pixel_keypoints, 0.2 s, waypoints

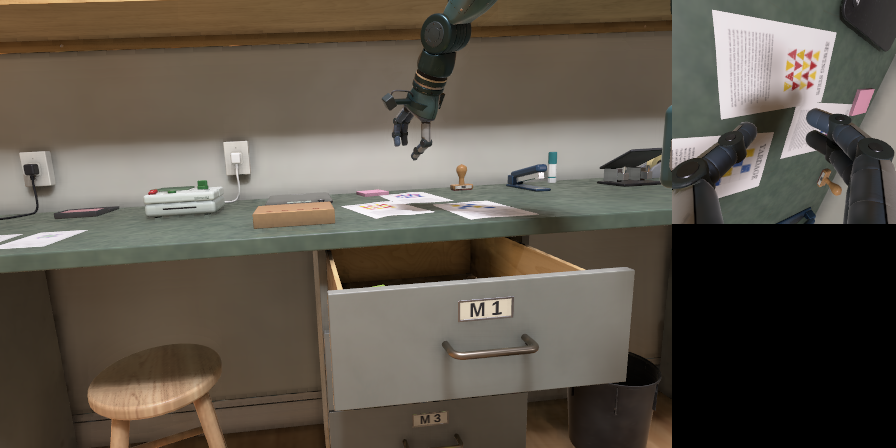R 149 -161 869, -18 74 65, -43 -65 62, 37, tips 0 -28 122, 10 23 123, -10 23 123. Camera 336, -5 -98 -18

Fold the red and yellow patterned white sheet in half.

R580324520567407533558387524t500502500i500498500m500498500
